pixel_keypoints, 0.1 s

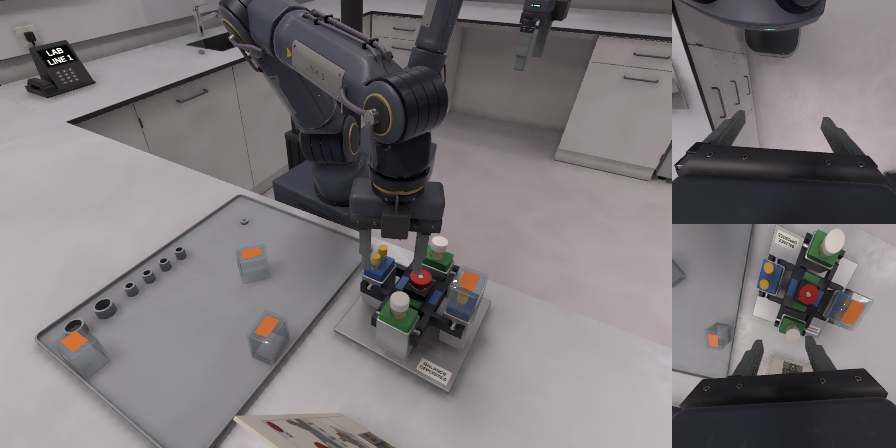R 78 52 542, 3 79 62, 99 7 -13, 60. L 417 -359 834, 2 78 62, 63 -50 60, 110. Base. Camera 1471, -2 -78 -62

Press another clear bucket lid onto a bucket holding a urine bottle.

R518462511490566502546566518 L708156500700241500681262500 B500500500
